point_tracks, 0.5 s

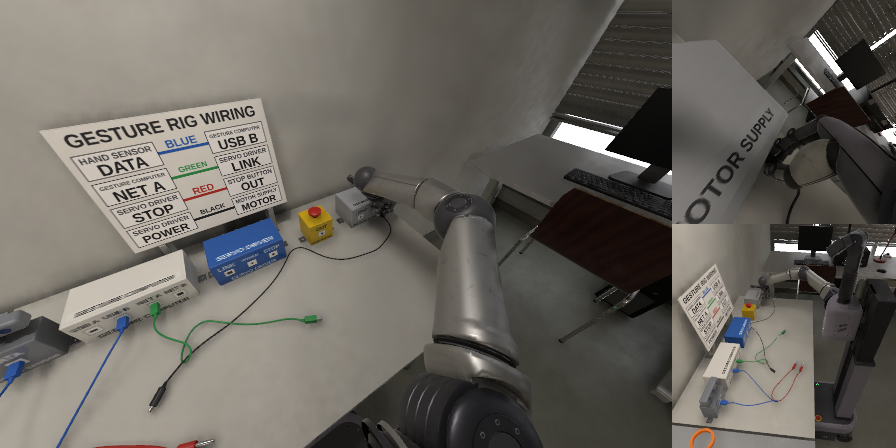R 160 -40 781, -3 69 73, 89 -31 32, 8, tips 12 25 105, 21 45 106, 7 46 105, -8 36 46. Base. Camera 558, 0 -72 -69
0: (387.8, 183.5, 0.694)
1: (377.7, 212.8, 0.776)
2: (384.3, 210.4, 0.785)
3: (0.012, 0.025, 0.105)
4: (0.021, 0.045, 0.106)
5: (0.007, 0.046, 0.105)
6: (-0.008, 0.036, 0.046)
base: (0.000, 0.000, 0.000)

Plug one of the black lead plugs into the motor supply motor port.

0: (387.1, 182.7, 0.697)
1: (378.0, 211.6, 0.780)
2: (382.7, 210.0, 0.787)
3: (0.017, 0.048, 0.096)
4: (0.017, 0.033, 0.101)
5: (0.004, 0.036, 0.099)
